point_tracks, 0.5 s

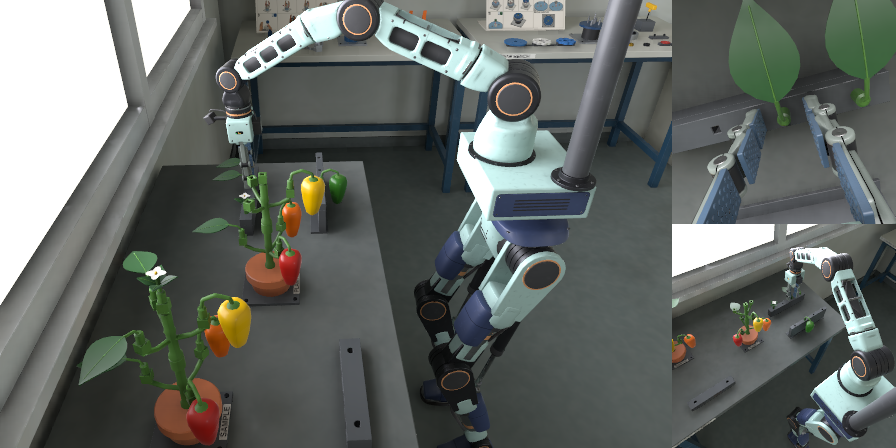R -234 -129 1477, 5 82 58, -5 -57 82, 40. Base. Camera 821, 0 -82 -58
0: (241.9, 135.1, 1.408)
1: (247.5, 181.1, 1.453)
2: (249.1, 169.9, 1.502)
base: (0.000, 0.000, 0.000)

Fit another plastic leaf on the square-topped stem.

0: (241.9, 135.0, 1.408)
1: (248.0, 177.2, 1.469)
2: (248.5, 173.5, 1.485)
